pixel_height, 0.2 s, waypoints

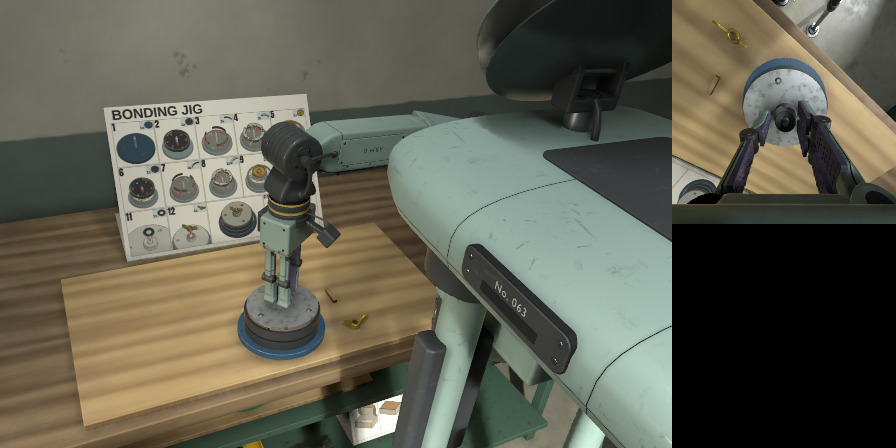R -33 620 805, 0 100 -1, -45 0 -89, 34. Base. Camera 726, 4 52 85, 100 -8 0

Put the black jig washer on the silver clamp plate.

R283282114500500500497 B500500500
